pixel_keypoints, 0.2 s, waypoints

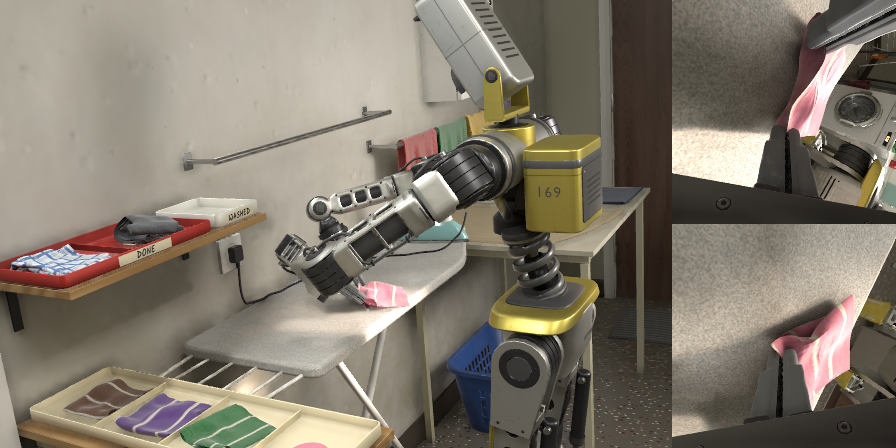R 59 145 1892, 49 87 0, 87 -48 -8, 2. L 55 173 1802, 74 55 39, 63 -77 -11, 2. Base. Camera 1513, -10 -97 -24

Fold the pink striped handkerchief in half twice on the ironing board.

R499523500520588500524583500 L484568500524604500520611500 B500500500
